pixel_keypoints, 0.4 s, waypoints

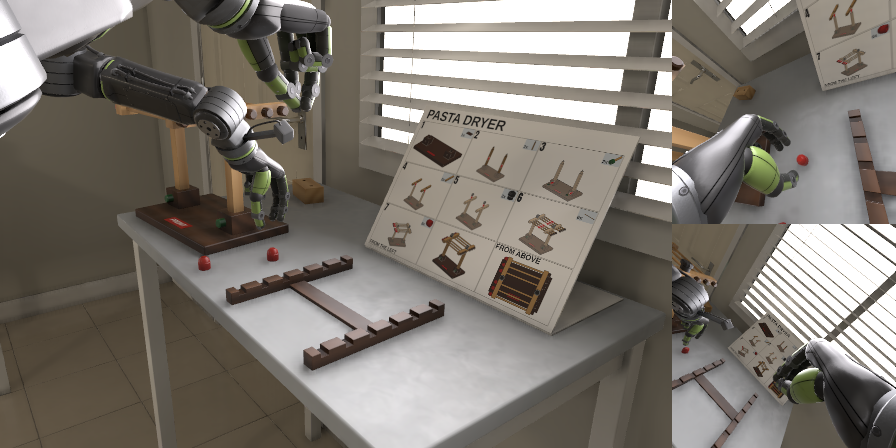R -44 -136 605, 24 75 62, 51 -64 57, 0, tips 15 46 123, 23 51 126, 5 49 124, -10 43 56, -22 42 51. L -121 -11 996, 1 96 29, -41 27 -87, 38, tips 15 -20 124, 24 -73 125, 7 -73 125, -10 -40 66, -21 -39 59. Base. Camera 401, 0 -95 -33

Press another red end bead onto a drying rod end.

R424149499t502515493i498490496m501493496r500500500l500500500 L433416514428519520443505514t500500500m500500500r500500500l500500500 B500500500
